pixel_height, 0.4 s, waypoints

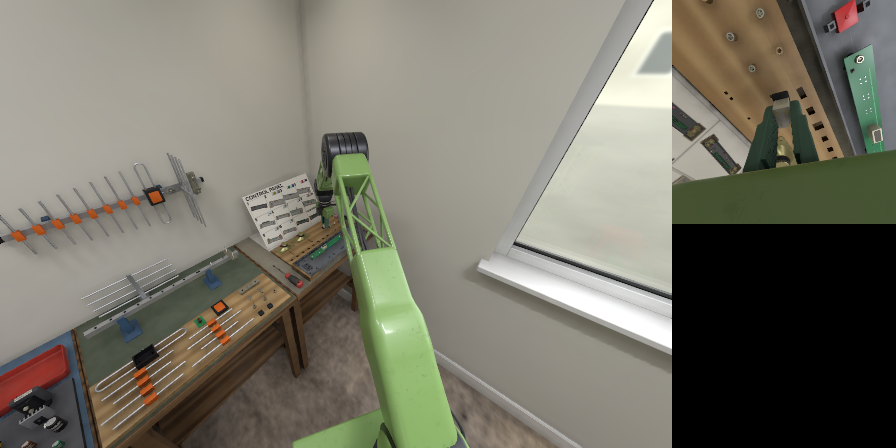R -59 717 1024, 0 100 0, 57 0 -82, 17. Base. Camera 760, 0 56 83, 100 0 0

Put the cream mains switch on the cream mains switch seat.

R331227045500556500483
